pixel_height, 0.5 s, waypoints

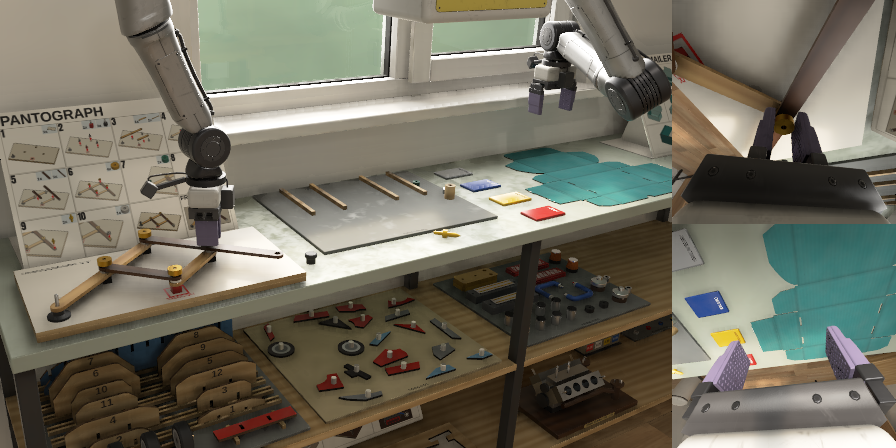R 548 411 1808, 0 100 0, 87 0 50, 94. L -221 529 1225, 0 100 0, -3 0 100, 23. Base. Camera 600, 1 38 93, 100 -2 0

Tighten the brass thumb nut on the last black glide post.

R550106189500500500500 L208235071499621500477 B500500500
